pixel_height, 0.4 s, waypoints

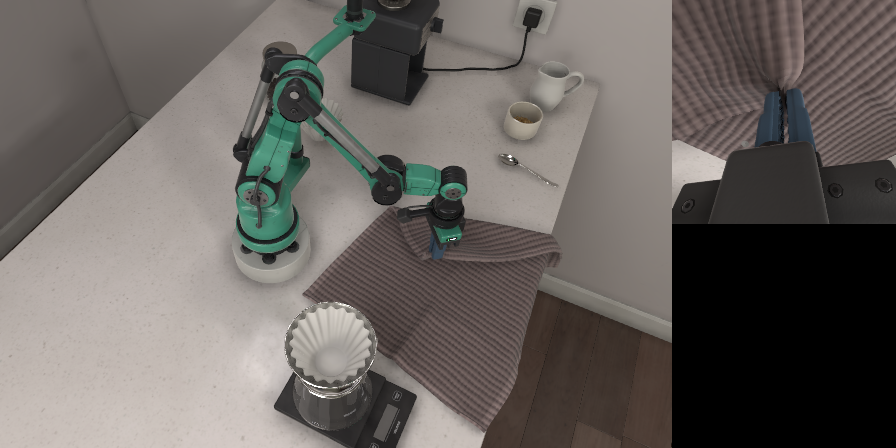R 177 785 528, 1 100 -1, 22 -1 -98, 4. Camera 841, 0 80 60, 100 0 0

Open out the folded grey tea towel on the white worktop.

R445193129487529497496
